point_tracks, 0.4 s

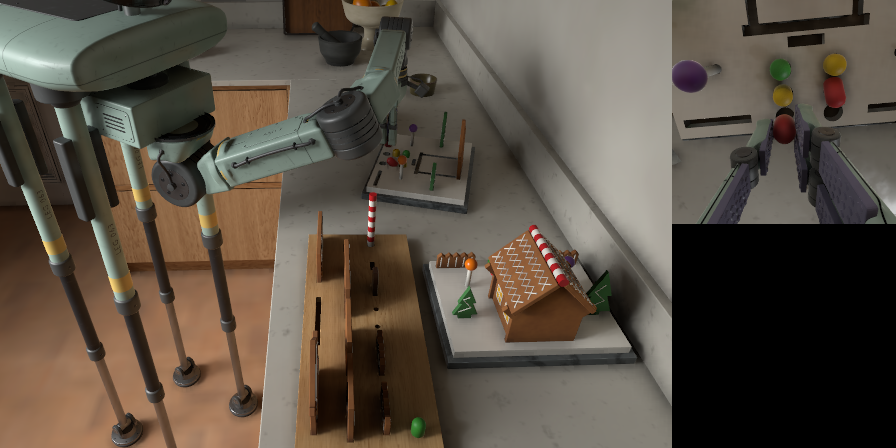R 131 -219 1326, 0 81 58, -35 54 -76, 18. Base. Camera 682, 0 -81 -59
0: (391.2, 87.2, 1.256)
1: (390.2, 130.8, 1.340)
2: (386.1, 137.2, 1.312)
base: (0.000, 0.000, 0.000)

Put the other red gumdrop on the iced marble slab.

0: (390.6, 92.5, 1.264)
1: (389.5, 135.6, 1.347)
2: (385.7, 141.7, 1.321)
